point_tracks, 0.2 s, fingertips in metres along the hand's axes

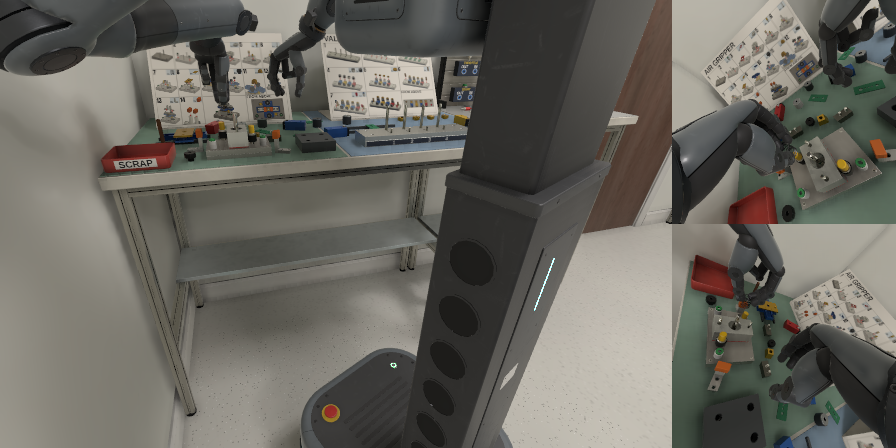R -119 -337 858, -1 88 47, -92 -20 34, 36, tips 17 20 124, 26 73 125, 6 73 125, -13 40 66. L -264 -296 793, -2 85 52, 32 50 -81, 9, tips 17 -35 123, 25 -61 124, 6 -59 125, -14 -43 56. Base. Camera 1104, 1 -88 -48
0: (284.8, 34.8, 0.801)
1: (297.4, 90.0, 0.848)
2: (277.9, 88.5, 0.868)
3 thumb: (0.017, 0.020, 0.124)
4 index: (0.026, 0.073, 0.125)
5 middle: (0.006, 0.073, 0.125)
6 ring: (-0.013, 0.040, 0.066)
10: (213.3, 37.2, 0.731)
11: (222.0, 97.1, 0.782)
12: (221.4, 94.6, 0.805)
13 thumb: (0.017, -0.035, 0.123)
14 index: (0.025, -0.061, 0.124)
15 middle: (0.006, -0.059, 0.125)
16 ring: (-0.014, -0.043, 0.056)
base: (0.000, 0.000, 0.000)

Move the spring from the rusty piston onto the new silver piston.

0: (284.7, 34.8, 0.801)
1: (297.4, 90.0, 0.848)
2: (277.8, 88.6, 0.868)
3 thumb: (0.017, 0.021, 0.124)
5 middle: (0.006, 0.074, 0.125)
10: (222.9, 36.9, 0.729)
11: (230.9, 96.6, 0.783)
12: (230.4, 94.9, 0.799)
13 thumb: (0.018, -0.047, 0.119)
14 index: (0.025, -0.056, 0.122)
15 middle: (0.006, -0.052, 0.122)
16 ring: (-0.013, -0.043, 0.056)
